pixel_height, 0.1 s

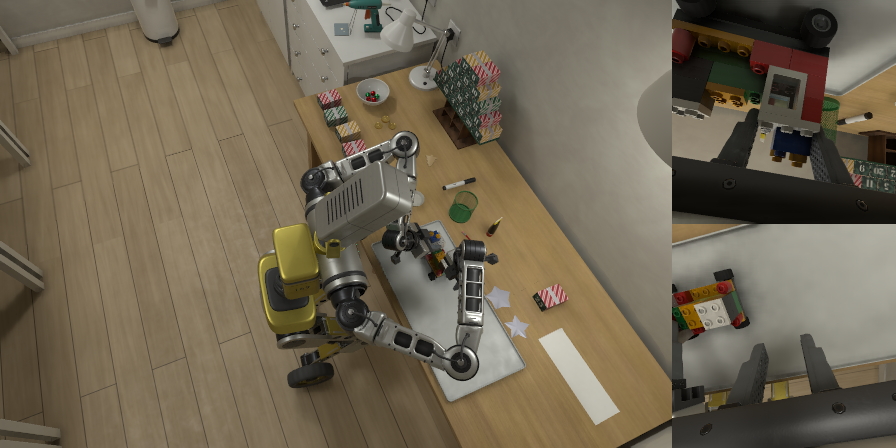R 389 1298 520, 1 100 0, 39 -1 -92, 34. L 356 1353 686, 73 61 31, -39 -1 92, 47. Base. Camera 1454, 2 88 48, 100 -2 0

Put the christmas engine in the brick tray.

R452280156500500500500 L432240102500500500517
